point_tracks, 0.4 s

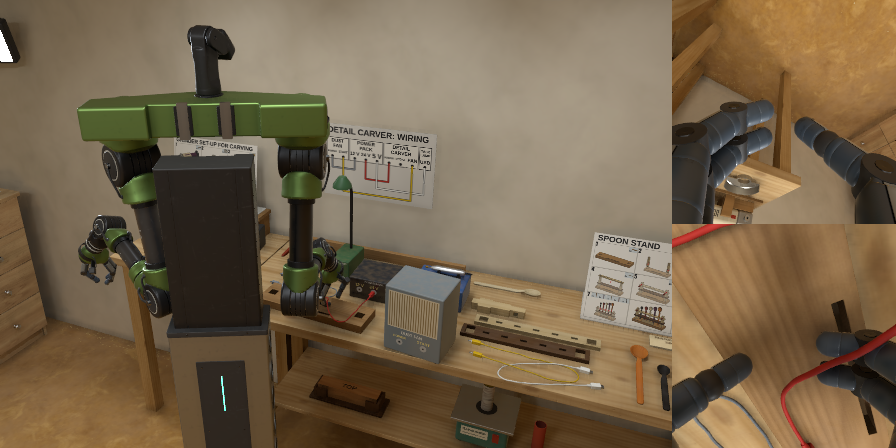R -13 269 2113, 1 91 42, -69 31 -65, 42, tips 0 -30 130, 12 29 131, -12 29 130. L -766 179 1997, -4 73 68, -99 6 -12, 15, tips 0 17 145, 12 -16 146, -12 -16 146. Base. Camera 2030, 0 -91 -42
0: (331.0, 270.3, 2.062)
1: (337.4, 297.2, 2.133)
2: (325.1, 304.2, 2.093)
3: (0.000, -0.030, 0.130)
4: (0.012, 0.029, 0.131)
5: (-0.012, 0.029, 0.130)
10: (92.4, 251.9, 1.915)
11: (95.3, 278.1, 1.995)
12: (106.5, 277.3, 1.999)
13: (0.000, 0.017, 0.145)
14: (0.012, -0.016, 0.146)
15: (-0.012, -0.016, 0.146)
base: (0.000, 0.000, 0.000)

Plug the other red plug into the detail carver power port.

0: (323.9, 263.2, 2.080)
1: (329.9, 290.0, 2.152)
2: (318.4, 297.0, 2.109)
4: (0.012, 0.029, 0.130)
10: (92.5, 251.9, 1.916)
11: (95.3, 278.0, 1.995)
12: (106.7, 277.2, 1.999)
